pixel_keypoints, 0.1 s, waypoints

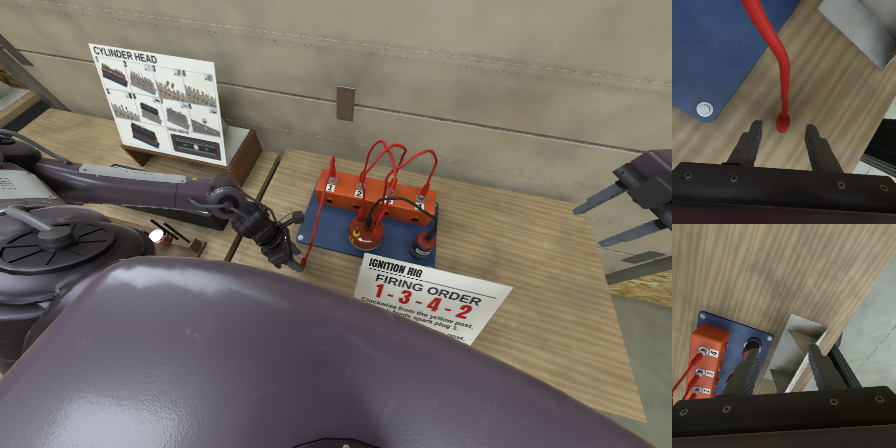R 452 1 409, -14 50 85, 21 86 -47, 54. L -110 104 682, 38 54 75, 25 72 -65, 48. Base. Camera 1520, 0 -48 -88

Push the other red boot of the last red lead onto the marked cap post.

R855430498744473498775528498 L441526521466567524462543513 B500499500
